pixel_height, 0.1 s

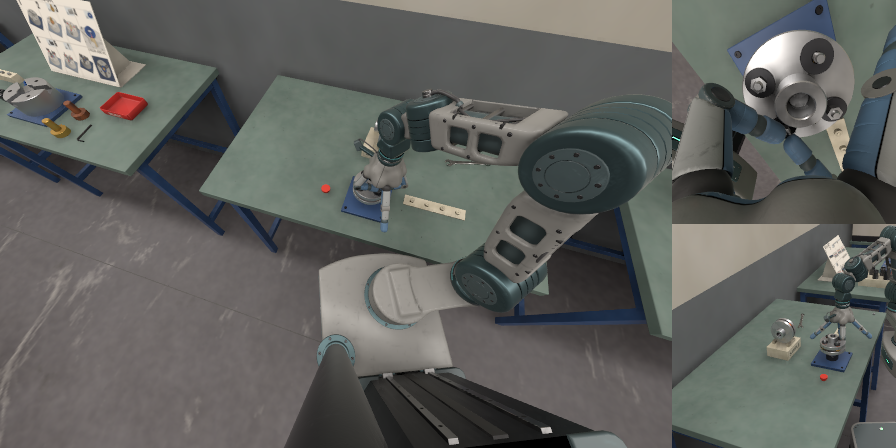R 129 585 374, 0 100 0, 100 0 4, 5, tips 0 -11 124, 124 0 138, 0 13 127, -124 0 138. Base. Camera 684, 0 91 42, 100 0 0

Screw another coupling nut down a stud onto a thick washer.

R377193095500526499504t500496507i500500500m500500501r500500500 B500500500
